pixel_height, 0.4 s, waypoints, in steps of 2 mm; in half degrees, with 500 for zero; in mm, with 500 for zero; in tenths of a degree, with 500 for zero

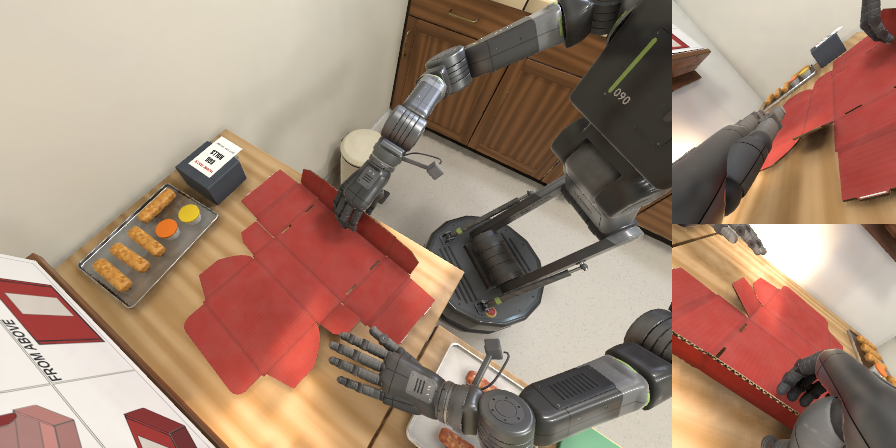R 52 629 358, -9 99 -9, -70 -12 -71, 45, tips 15 17 124, 21 76 125, 5 77 126, -12 78 121, -27 80 109. L 76 645 46, -38 91 18, 83 42 -38, 30, tips 56 -104 74, 27 -144 96, 4 -153 102, -18 -145 98, -40 -123 85. Base. Camera 1539, -1 88 48, 100 1 0

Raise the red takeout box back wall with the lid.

R357219455508500493490t500505500i500495500m499495500r500495500l500494500 L378364447t500500500i500500500m500500500r500500500l500500500 B500500500
